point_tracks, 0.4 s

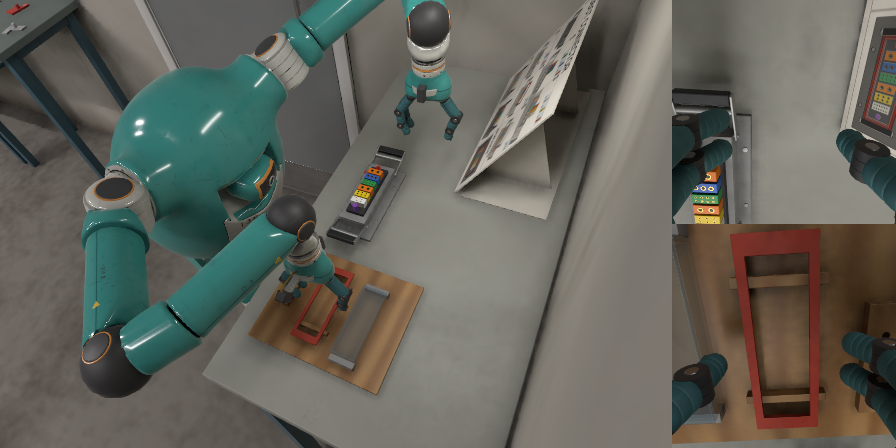R -29 133 852, 15 60 79, -88 -29 39, 75, tips 0 -47 146, 12 46 147, -12 46 147. L 192 -198 959, 16 59 79, 88 28 -38, 70, tips 0 44 146, 12 -43 147, -12 -43 147. Base. Camera 793, -15 -60 -79
0: (306.3, 260.0, 0.757)
1: (341.8, 303.7, 0.833)
2: (297.5, 285.7, 0.870)
3: (0.000, -0.047, 0.146)
4: (0.012, 0.046, 0.147)
5: (-0.012, 0.046, 0.147)
10: (427.3, 79.9, 0.864)
11: (448.1, 132.5, 0.942)
12: (406.9, 123.8, 0.976)
13: (0.000, 0.044, 0.146)
14: (0.012, -0.043, 0.147)
15: (-0.012, -0.043, 0.147)
base: (0.000, 0.000, 0.000)

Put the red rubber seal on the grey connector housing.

0: (309.4, 268.0, 0.775)
1: (344.1, 310.2, 0.851)
2: (300.2, 292.2, 0.888)
4: (0.012, 0.046, 0.146)
10: (427.2, 80.0, 0.864)
11: (448.1, 132.6, 0.941)
12: (406.8, 123.9, 0.976)
14: (0.012, -0.043, 0.146)
15: (-0.012, -0.043, 0.146)
